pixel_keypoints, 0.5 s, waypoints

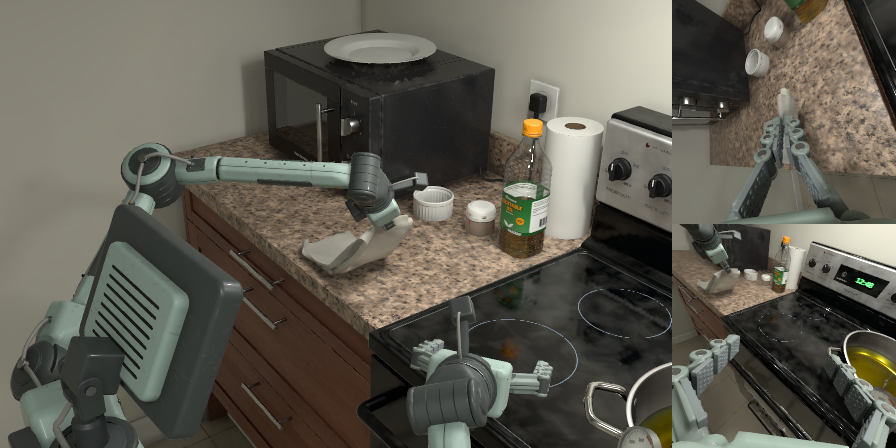R 189 167 995, 34 -3 94, 93 15 -33, 116. L 91 -7 1466, 19 26 95, 47 82 -32, 3. Camera 804, -2 -89 -46

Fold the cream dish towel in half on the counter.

R633730500 L554548502565577502559557503
